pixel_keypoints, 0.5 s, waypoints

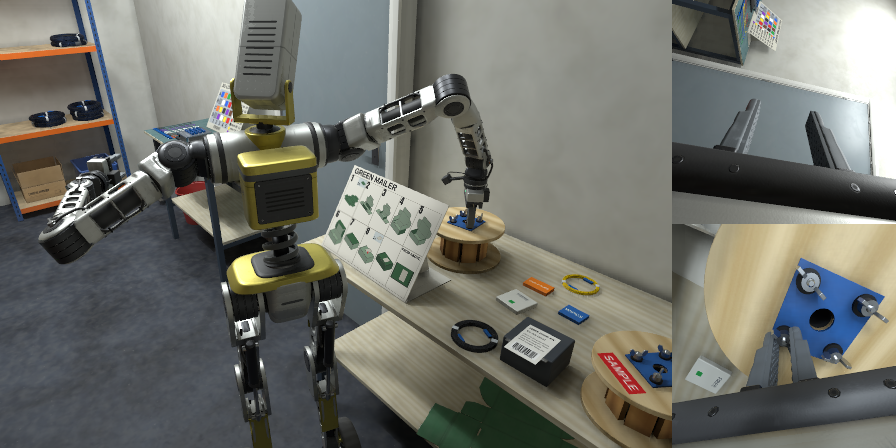R 419 -5 1476, 2 89 45, 18 -45 87, 13. L -673 -180 1466, 7 -45 89, -2 -89 -45, 50. Base. Camera 1620, -2 -89 -46

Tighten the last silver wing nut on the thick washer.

R636443501631499505633494496 L264434500 B500500500
